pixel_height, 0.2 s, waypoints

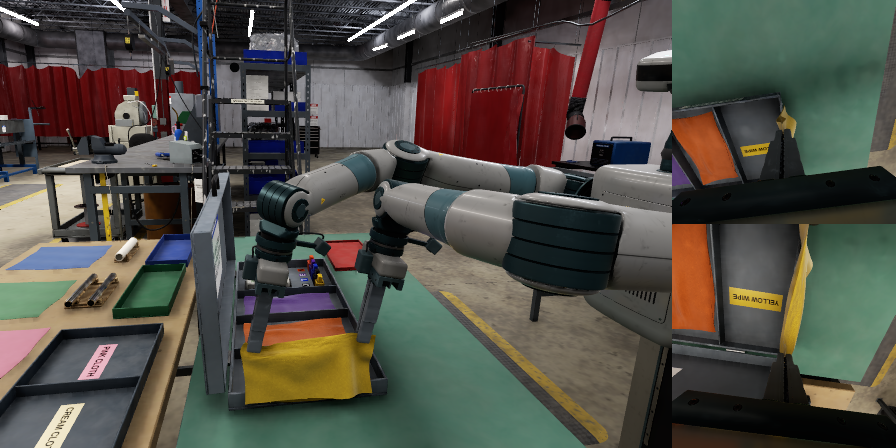R -137 402 717, -20 98 -5, 19 0 -98, 3. L 59 400 756, -20 98 -4, 19 0 -98, 3. Base. Camera 537, 0 24 97, 100 -2 0

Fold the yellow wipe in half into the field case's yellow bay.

R254340128500500500501 L359331129500501500502 B500500500
